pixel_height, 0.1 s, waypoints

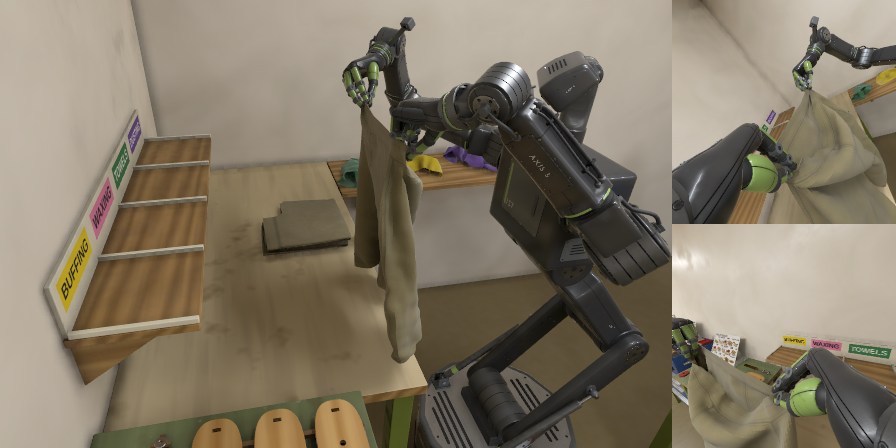R 70 320 1078, 9 68 -73, -90 -27 -35, 0, tips 15 39 126, 24 49 125, 7 52 128, -10 43 56, -22 42 51. L 130 319 771, -22 93 30, 55 37 -75, 0, tips 14 -42 124, 24 -48 125, 6 -49 125, -10 -43 56, -22 -42 51. Base. Camera 844, 0 52 85, 100 -1 0

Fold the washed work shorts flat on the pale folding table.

R361100522501500499501t506543476i493481490m496476485r500500500l501499501 L403152523500500500500t506461477i492519490m498519488r500500500l501501500 B502499500
